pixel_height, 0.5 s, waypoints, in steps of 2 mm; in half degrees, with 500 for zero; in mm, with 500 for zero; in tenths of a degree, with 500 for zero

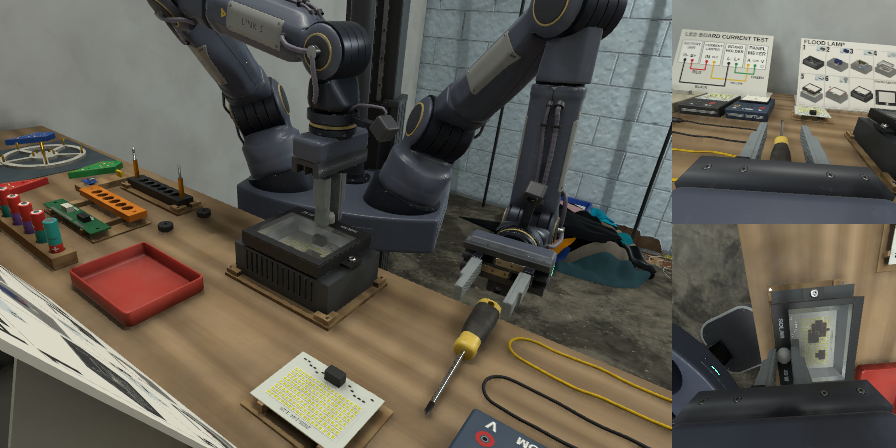R 2 271 598, 0 100 0, -62 0 -79, 19. L 192 303 448, -56 5 -83, -83 1 56, 47. Base. Camera 1163, 2 43 90, 100 -5 0

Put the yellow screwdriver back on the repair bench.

R328216444499500500514 L476327408500500500466 B500500500
